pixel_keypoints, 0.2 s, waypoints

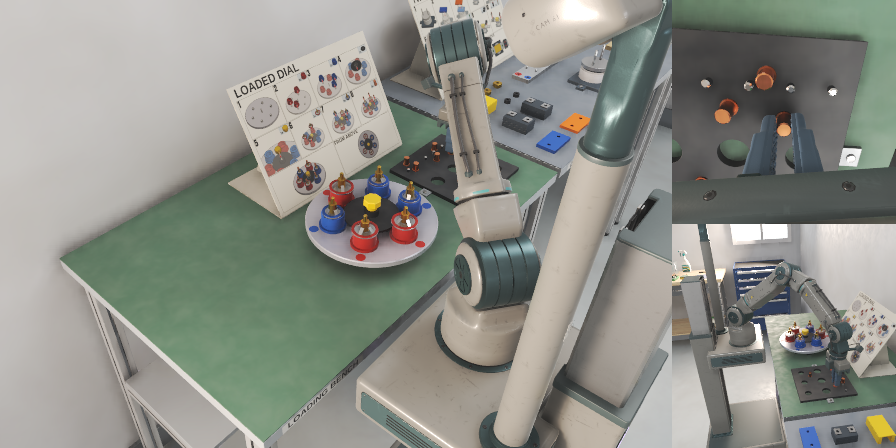R 290 -197 1554, 0 77 63, 55 -53 65, 12. Base. Camera 885, 0 -76 -64

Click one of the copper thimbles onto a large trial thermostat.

R620314497612381500616376495
